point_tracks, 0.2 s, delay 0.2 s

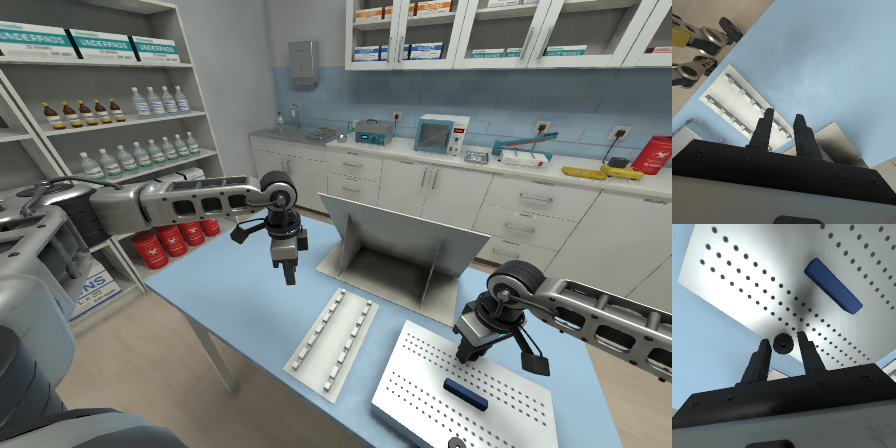R 283 269 468, 0 83 55, -95 17 -26, 37. L -104 115 518, 0 84 55, -14 -54 83, 29. Base. Camera 538, 0 -83 -55
0: (492.6, 316.9, 0.402)
1: (481.1, 347.2, 0.475)
2: (459.3, 356.0, 0.461)
10: (283.4, 230.3, 0.453)
11: (290.2, 265.3, 0.539)
12: (289.6, 280.6, 0.498)
base: (0.000, 0.000, 0.000)

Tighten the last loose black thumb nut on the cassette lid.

0: (492.6, 316.8, 0.402)
1: (478.5, 348.2, 0.474)
2: (462.0, 354.8, 0.462)
10: (283.3, 230.3, 0.452)
11: (290.1, 265.3, 0.538)
12: (289.5, 280.7, 0.498)
